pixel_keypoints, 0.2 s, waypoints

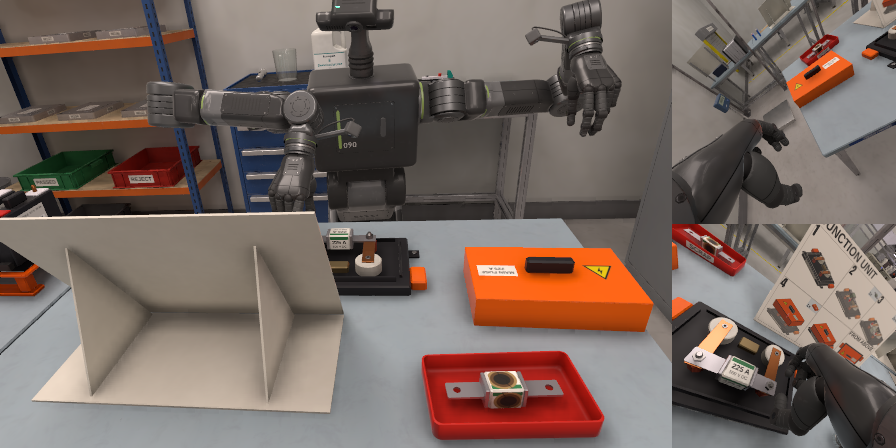R -61 7 844, 8 88 46, -27 47 -84, 14, tips 17 26 107, 18 67 107, 7 43 74, -10 40 66, -22 39 59. L 510 -208 909, 7 88 46, 1 -46 89, 58, tips 15 -10 124, 24 -83 125, 7 -83 125, -10 -41 66, -21 -39 59. Base. Camera 467, -8 -88 -46

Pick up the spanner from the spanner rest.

R443393494454475498449488491t500500499i500500501m500500499r500500500l501500499 L752260500731343503751359497t500500500i500500500m500500500r500500500l500500500 B500500500
